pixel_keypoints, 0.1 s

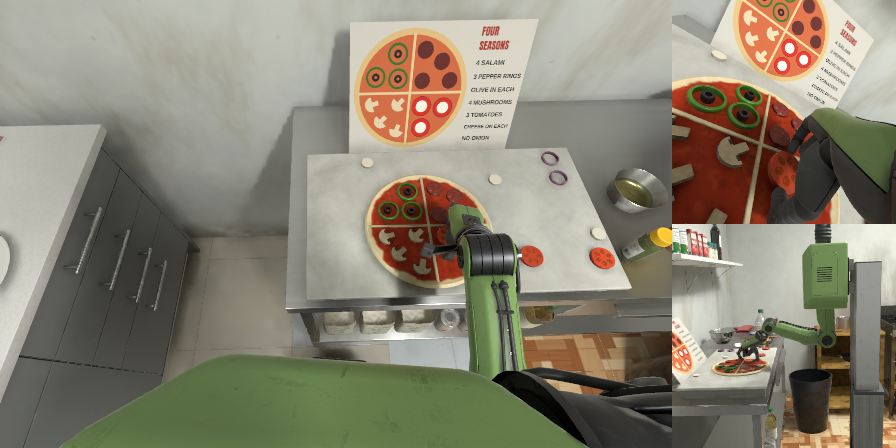R 242 28 719, 2 39 92, 24 -90 38, 30, tips 15 16 110, 16 78 111, 6 45 64, -10 42 57. Camera 1623, 0 -47 -88

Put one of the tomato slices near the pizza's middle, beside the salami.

R628482494607534493611499497t499499503i500501504m500500500r500499501
